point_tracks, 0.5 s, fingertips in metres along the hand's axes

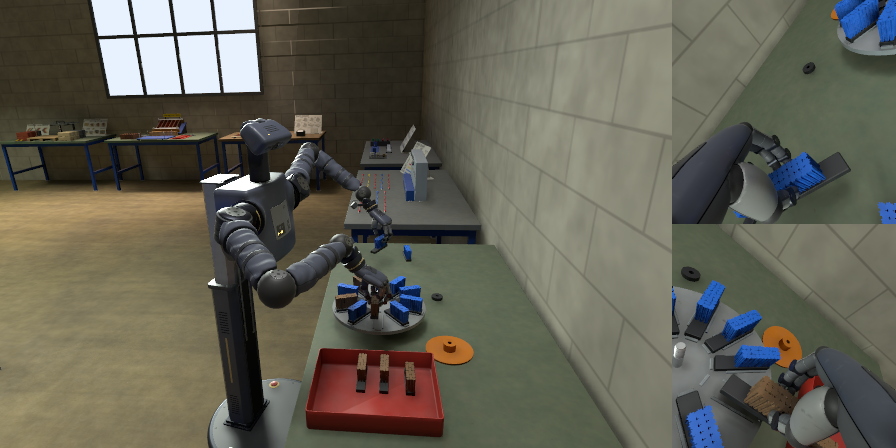R 126 246 1358, 3 94 33, 99 1 -12, 17, tips 15 30 124, 22 63 125, 7 62 125, -10 40 59, -21 40 54. L 205 68 1923, 4 94 33, -80 -17 57, 17, tips 15 -31 124, 24 -62 125, 6 -63 125, -9 -40 58, -21 -40 53. Base. Camera 1645, -3 -94 -33
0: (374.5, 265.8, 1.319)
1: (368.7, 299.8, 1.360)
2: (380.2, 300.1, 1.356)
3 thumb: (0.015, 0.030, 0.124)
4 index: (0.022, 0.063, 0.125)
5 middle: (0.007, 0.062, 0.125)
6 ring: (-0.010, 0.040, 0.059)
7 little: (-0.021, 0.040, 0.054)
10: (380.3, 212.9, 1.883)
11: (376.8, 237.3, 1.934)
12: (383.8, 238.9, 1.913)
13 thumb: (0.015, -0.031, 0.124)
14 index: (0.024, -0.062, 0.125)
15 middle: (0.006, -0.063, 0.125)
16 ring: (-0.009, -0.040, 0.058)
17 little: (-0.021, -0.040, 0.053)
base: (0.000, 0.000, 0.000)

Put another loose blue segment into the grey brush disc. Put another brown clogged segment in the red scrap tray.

0: (359.9, 275.9, 1.246)
1: (356.7, 311.5, 1.287)
2: (363.9, 311.8, 1.285)
3 thumb: (0.018, 0.062, 0.110)
4 index: (0.021, 0.048, 0.119)
5 middle: (0.006, 0.045, 0.117)
6 ring: (-0.010, 0.042, 0.057)
7 little: (-0.021, 0.041, 0.052)
10: (379.6, 208.4, 1.777)
11: (378.0, 234.4, 1.827)
12: (381.0, 236.0, 1.808)
13 thumb: (0.019, -0.064, 0.109)
14 index: (0.021, -0.045, 0.118)
15 middle: (0.005, -0.047, 0.117)
16 ring: (-0.010, -0.042, 0.056)
17 little: (-0.021, -0.041, 0.051)
